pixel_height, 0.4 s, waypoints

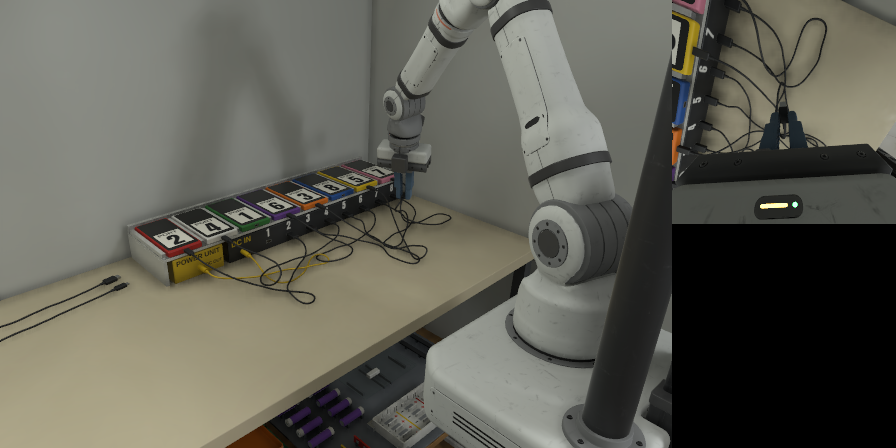R 157 489 1203, 7 98 17, 93 0 -37, 11. Base. Camera 600, 0 43 90, 100 0 0

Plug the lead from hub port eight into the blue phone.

R378190109500442500489
